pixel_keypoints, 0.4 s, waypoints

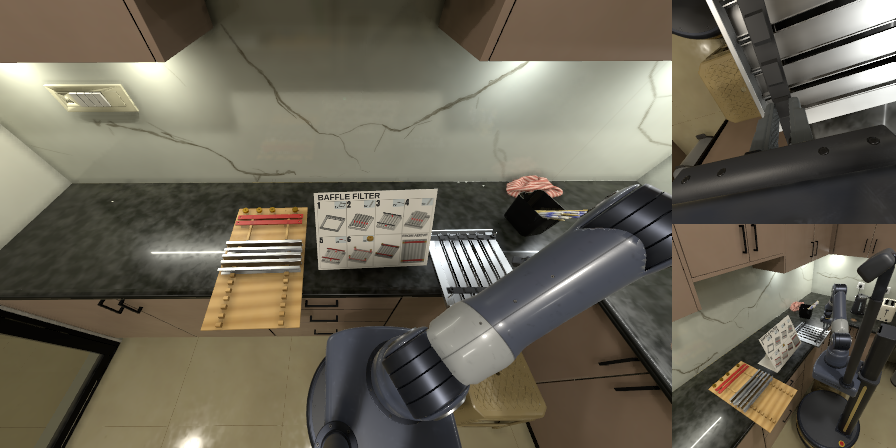R 605 213 741, -1 62 79, 0 -79 62, 15. Base. Head 0 52. Camera 787, 0 -62 -78

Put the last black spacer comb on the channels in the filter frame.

R708573496683602503680593490 B500500500 E500500
